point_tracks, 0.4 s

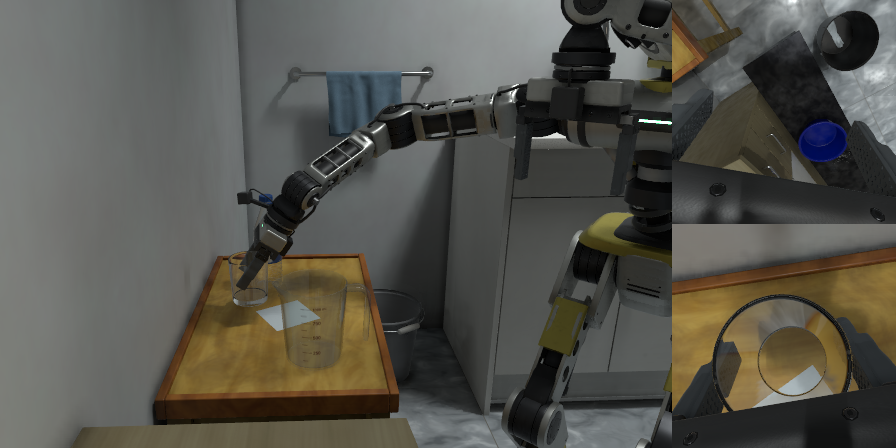R -186 101 1116, -57 80 19, -13 -31 94, 79. L 294 -60 700, 0 95 31, 74 21 -64, 110. Camera 539, 0 -95 -31
0: (275.5, 225.5, 1.093)
1: (242.4, 283.1, 1.069)
2: (243.7, 263.7, 1.162)
10: (579.3, 78.3, 0.662)
11: (621.2, 184.2, 0.658)
12: (517.8, 168.4, 0.742)

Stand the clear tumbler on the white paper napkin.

0: (293.7, 224.9, 1.095)
1: (261.1, 281.8, 1.073)
2: (260.9, 263.6, 1.161)
10: (579.6, 78.2, 0.662)
11: (621.5, 184.1, 0.658)
12: (518.0, 168.3, 0.742)
